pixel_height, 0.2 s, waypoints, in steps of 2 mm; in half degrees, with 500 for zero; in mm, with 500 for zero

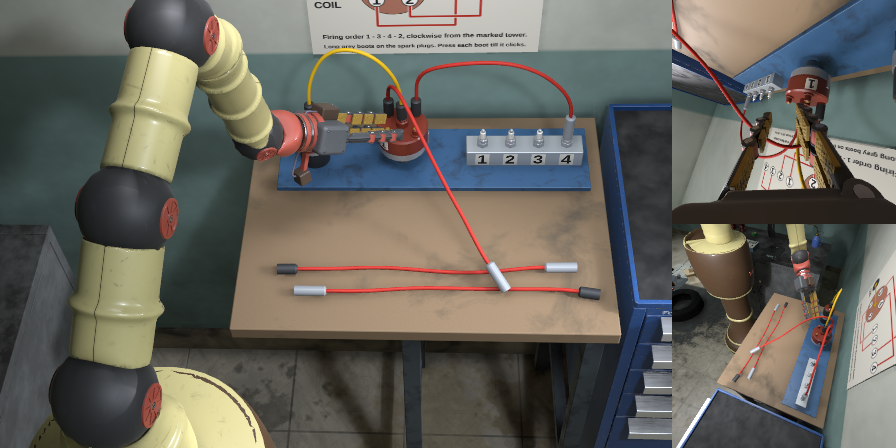R -14 1353 1243, 72 52 46, -64 26 72, 39. Camera 2455, -6 79 61, 100 7 0

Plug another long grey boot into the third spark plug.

R391138555480499505500
